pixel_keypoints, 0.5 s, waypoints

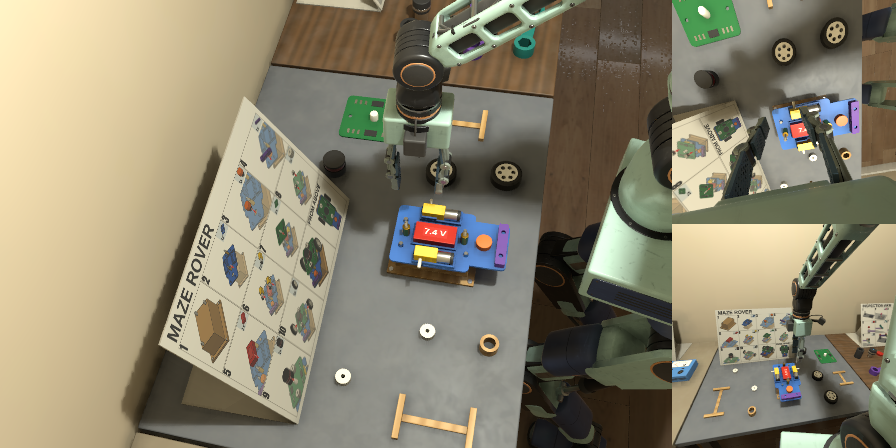R 131 -73 1198, 8 51 85, 98 11 -16, 56. Base. Camera 1140, -8 -52 -85

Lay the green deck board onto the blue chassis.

R560302571542369564580375565 B500500500
